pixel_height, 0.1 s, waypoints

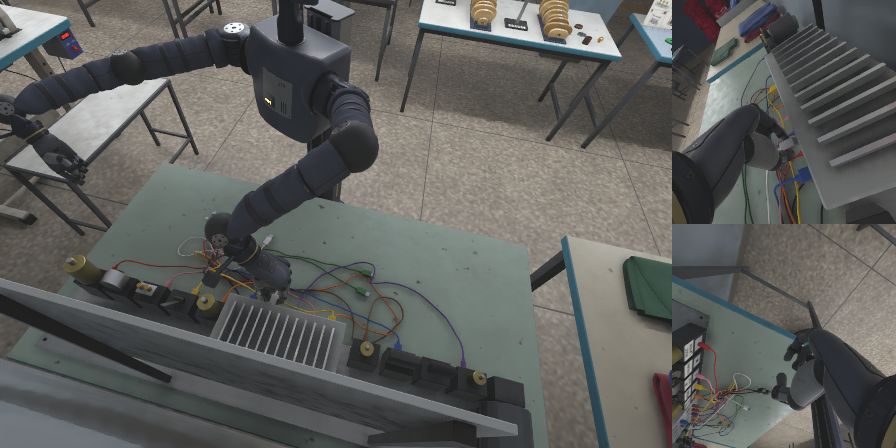R -679 708 619, 84 34 -41, -31 94 15, 10, tips 18 29 107, 18 65 108, 6 43 74, -10 41 66, -22 40 59. L -110 747 293, -5 99 -16, -98 -1 22, 4, tips 14 -34 125, 16 -60 126, 7 -45 63, -10 -43 56, -22 -42 51. Base. Camera 862, 4 82 57, 100 -5 0

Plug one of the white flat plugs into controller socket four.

R082178154500500500500t500500499i500501500m500500500r500500500l500500500 L272298115499499500496t502484495i502516495m500501500r500500500l500500500 B500500500
